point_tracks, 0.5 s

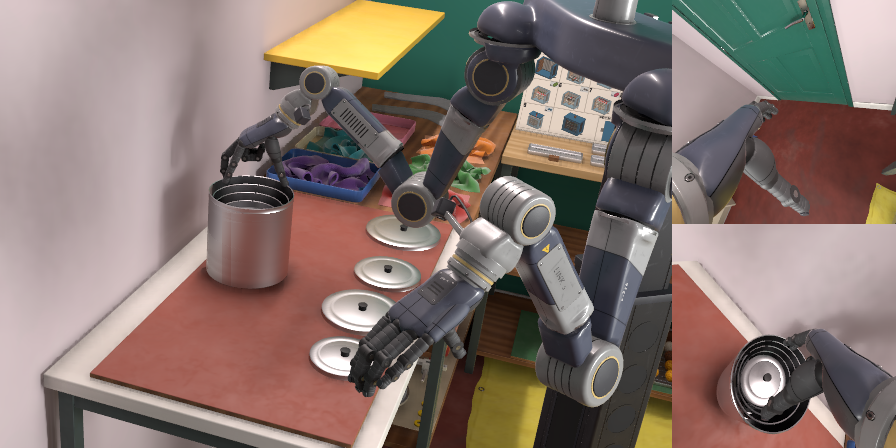R -164 -92 1786, -9 90 42, -100 -8 -4, 96, tips 15 -13 123, 24 106 124, 6 106 125, -10 40 66, -21 39 60. L 90 180 1083, -9 90 42, 86 -14 49, 96, tips 15 29 113, 21 -123 113, 4 -123 114, -13 -124 111, -29 -119 91. Base. Camera 910, 9 -90 -42
0: (257.6, 121.3, 1.735)
1: (283.0, 180.0, 1.788)
2: (225.9, 175.2, 1.783)
3: (0.015, -0.013, 0.123)
4: (0.024, 0.106, 0.124)
5: (0.006, 0.106, 0.125)
6: (-0.010, 0.040, 0.066)
7: (-0.021, 0.039, 0.060)
10: (420.9, 284.0, 1.032)
11: (445.3, 358.6, 1.111)
12: (368.1, 379.5, 1.055)
13: (0.015, 0.029, 0.113)
14: (0.021, -0.123, 0.113)
15: (0.004, -0.123, 0.114)
16: (-0.013, -0.124, 0.111)
17: (-0.029, -0.119, 0.091)
base: (0.000, 0.000, 0.000)

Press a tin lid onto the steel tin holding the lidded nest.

0: (268.6, 130.5, 1.697)
1: (292.5, 189.5, 1.752)
2: (237.2, 185.6, 1.744)
3: (0.015, -0.008, 0.125)
4: (0.024, 0.098, 0.126)
5: (0.006, 0.101, 0.126)
6: (-0.010, 0.040, 0.067)
7: (-0.020, 0.039, 0.060)
10: (420.8, 284.0, 1.032)
11: (445.2, 358.6, 1.111)
12: (367.9, 379.5, 1.055)
13: (0.014, 0.030, 0.113)
16: (-0.012, -0.123, 0.111)
17: (-0.029, -0.120, 0.089)
